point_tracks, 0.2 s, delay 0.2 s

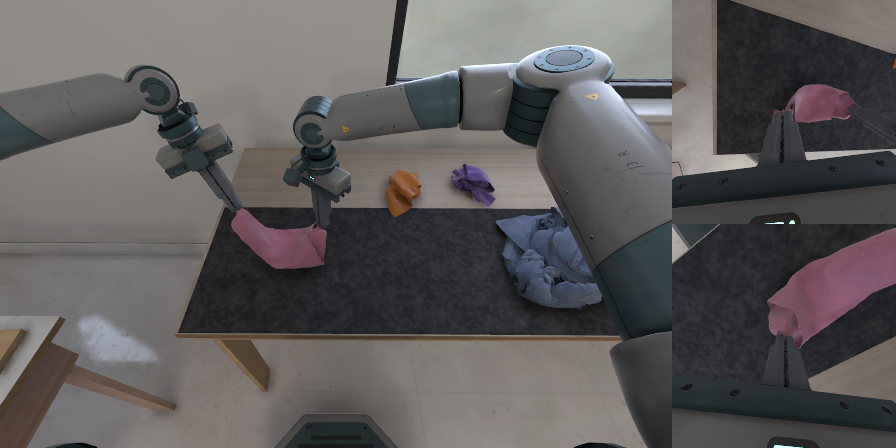R -33 -7 682, 0 66 75, -77 -48 43, 2. L -230 -45 634, 29 69 67, 91 -42 4, 2. Base. Head 0 49. Camera 629, 0 -66 -76
0: (319.5, 182.6, 0.592)
1: (325.2, 222.5, 0.678)
2: (318.3, 218.1, 0.687)
10: (201.7, 159.0, 0.553)
11: (238.2, 201.3, 0.634)
12: (229.1, 205.4, 0.633)
base: (0.000, 0.000, 0.000)
head: (0.000, 0.851)

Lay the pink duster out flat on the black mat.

0: (319.6, 182.7, 0.592)
1: (325.2, 222.5, 0.678)
2: (318.5, 218.2, 0.687)
10: (201.7, 159.1, 0.553)
11: (246.0, 197.9, 0.635)
12: (221.3, 208.9, 0.633)
